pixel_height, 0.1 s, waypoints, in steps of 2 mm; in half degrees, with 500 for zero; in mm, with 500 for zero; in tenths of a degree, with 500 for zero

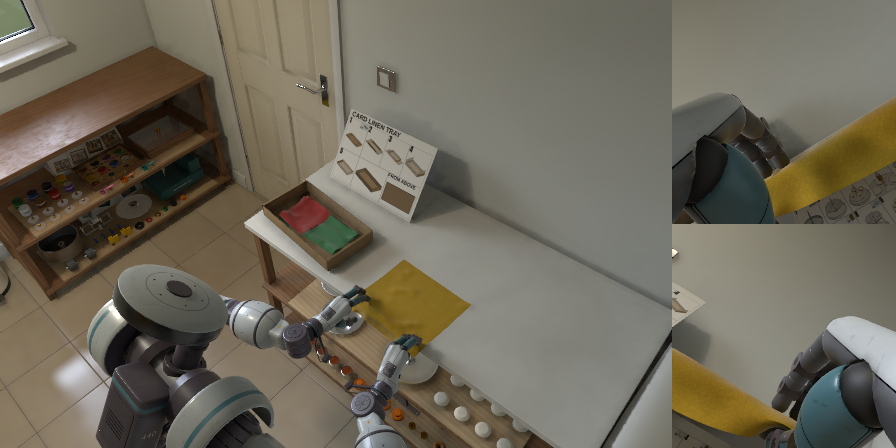R 146 1495 945, 56 46 69, 29 -89 36, 18, tips 21 38 153, 30 76 154, 6 76 155. L -12 1512 1107, 57 63 53, -46 78 -43, 69, tips 21 -14 153, 30 -103 155, 6 -103 154. Base. Camera 2293, -4 71 71, 100 6 0

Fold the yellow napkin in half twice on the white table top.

R410346398500500499499t500501500i500499500m500498499 L359307389505500494501t500500500i500500500m501500501 B500500500
